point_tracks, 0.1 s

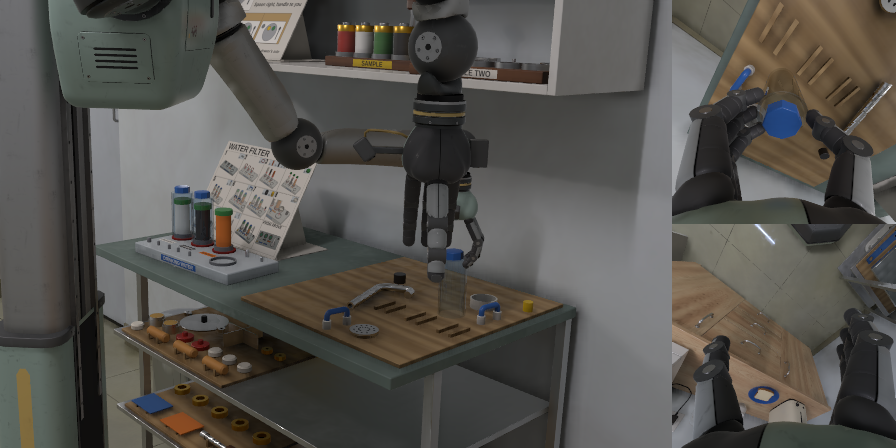R 112 30 959, -3 97 23, 4 -23 97, 126, tips 0 -75 145, 23 74 147, 0 74 147, -23 74 147. L 249 69 1738, -2 97 23, -97 -8 22, 53, tips 0 34 144, 23 -31 146, 0 -37 147, -23 -29 146. Base. Camera 614, 2 -97 -23
0: (436.2, 147.2, 0.931)
1: (435.2, 266.2, 0.888)
2: (426.4, 233.5, 1.030)
3: (0.000, -0.075, 0.145)
4: (0.023, 0.074, 0.147)
5: (0.000, 0.074, 0.147)
6: (-0.023, 0.074, 0.147)
10: (455.0, 200.4, 1.710)
11: (434.4, 254.1, 1.746)
12: (469.0, 257.0, 1.730)
13: (0.000, 0.034, 0.144)
14: (0.023, -0.031, 0.146)
15: (0.000, -0.037, 0.147)
16: (-0.023, -0.029, 0.146)
base: (0.000, 0.000, 0.000)

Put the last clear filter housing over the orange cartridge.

0: (436.1, 147.3, 0.931)
1: (435.1, 266.3, 0.888)
2: (426.4, 233.5, 1.030)
10: (449.2, 189.0, 1.716)
11: (433.2, 243.8, 1.745)
12: (460.8, 245.0, 1.738)
13: (0.000, 0.019, 0.141)
14: (0.023, -0.024, 0.145)
15: (0.000, -0.023, 0.145)
16: (-0.023, -0.025, 0.145)
